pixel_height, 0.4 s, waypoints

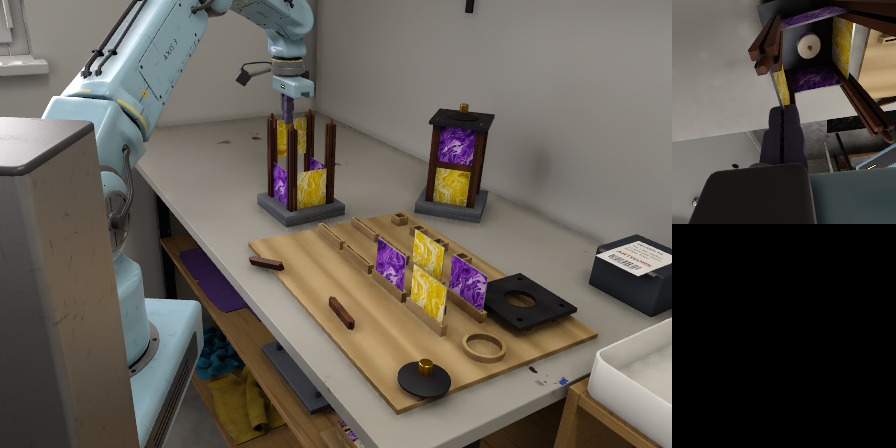R -91 308 1195, 0 100 0, 52 0 -86, 1. Base. Camera 504, 1 42 91, 100 -3 0

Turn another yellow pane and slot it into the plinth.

R286143138500500500499 B500500500
